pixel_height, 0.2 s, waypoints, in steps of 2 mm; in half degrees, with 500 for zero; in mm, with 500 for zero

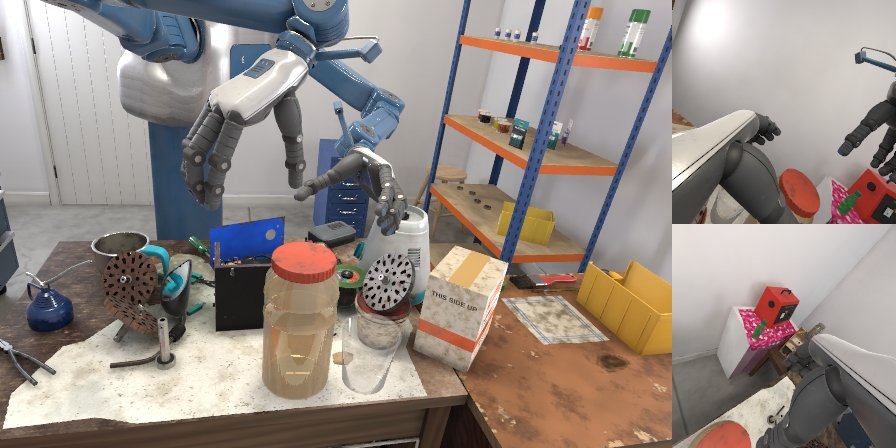R -96 251 637, 0 100 0, -74 0 -68, 130, tips 21 -9 176, 30 142 178, 6 142 178, -18 143 173, -40 143 148. L 37 331 784, -53 35 -77, -78 14 61, 136, tips 21 28 168, 30 -161 169, 6 -161 170, -18 -162 165, -38 -154 141. Camera 1436, 4 43 90, 100 -10 0

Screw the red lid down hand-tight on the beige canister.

R254186592500501500499t500499500i500500500m500501500r500499500l500500500 L339201555500502500499t500500500i500500500m500500500r500500500l499496497
